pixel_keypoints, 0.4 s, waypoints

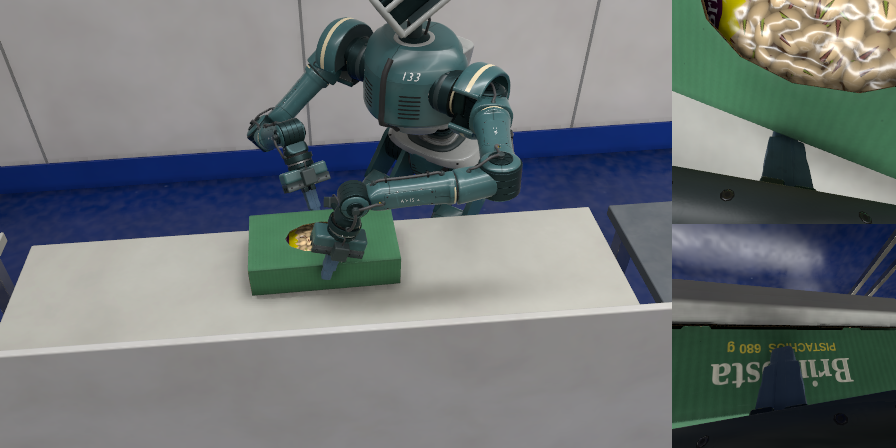R -46 -23 1659, 31 94 11, 89 -33 32, 0. L -20 107 1484, -26 75 61, 96 14 25, 0. Base. Camera 1123, -4 -75 -66

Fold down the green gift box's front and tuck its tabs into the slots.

R466424494478496494485492494 L504509502493570503484568503 B500500500
